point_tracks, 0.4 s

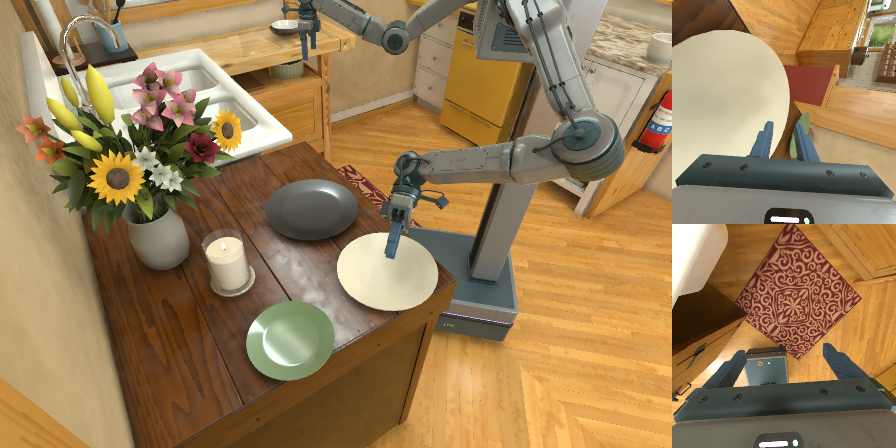R -104 -678 1544, 1 73 69, 22 -67 71, 110. L 124 63 897, -28 93 -22, -19 -28 -94, 30. Camera 1646, -1 -73 -68
0: (306.8, 17.0, 1.462)
1: (304.1, 56.4, 1.498)
2: (312.8, 44.5, 1.590)
10: (402.4, 202.1, 0.923)
11: (388.9, 248.2, 0.873)
12: (390.2, 252.9, 0.920)

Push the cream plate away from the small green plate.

0: (306.9, 17.0, 1.461)
1: (304.1, 56.3, 1.498)
2: (312.8, 44.4, 1.590)
10: (401.3, 209.6, 0.938)
11: (387.9, 255.4, 0.888)
12: (389.2, 259.6, 0.935)
